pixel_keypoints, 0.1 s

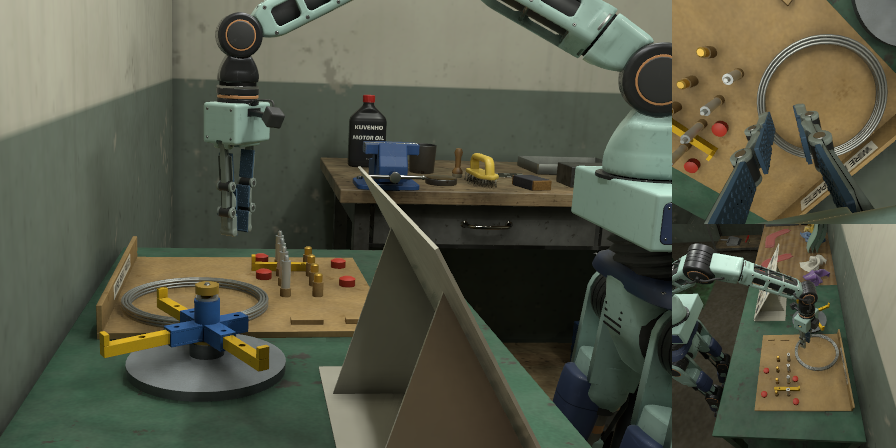R -155 -6 1245, -4 98 21, -47 17 -87, 26. Base. Camera 1249, 4 -98 -21

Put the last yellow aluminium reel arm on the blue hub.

R407377527412485526398492526 B500500500
